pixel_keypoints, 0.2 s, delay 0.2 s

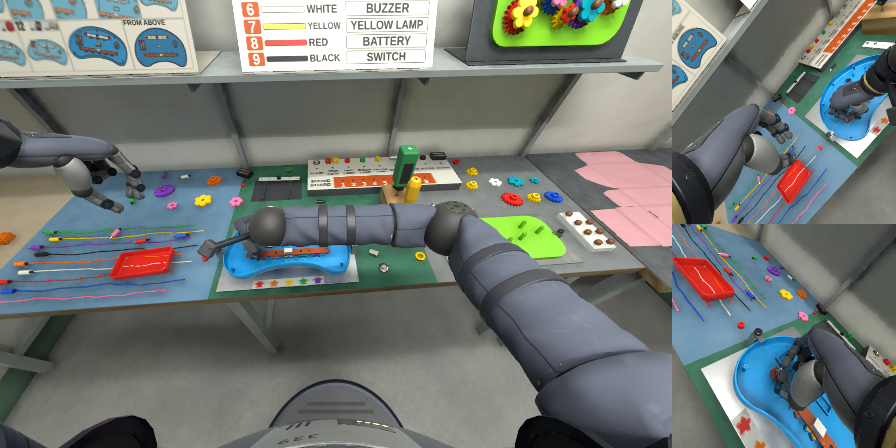R -220 66 590, -19 65 73, -55 -69 47, 0, tips 17 35 107, 19 53 108, 7 43 71, -10 41 63, -21 39 57. L -360 -43 393, 0 66 75, -25 73 -64, 19, tips 15 -30 124, 24 -64 126, 7 -63 126, -10 -40 66, -22 -39 60. Base. Head 0 49. Camera 535, 0 -66 -75

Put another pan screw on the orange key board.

R408492503t500502499i500499499m500500501r500500500l500500500 L226359500278474495299449504t500501500i500500500m500499500r500500499l500500500 B500500500 E500499
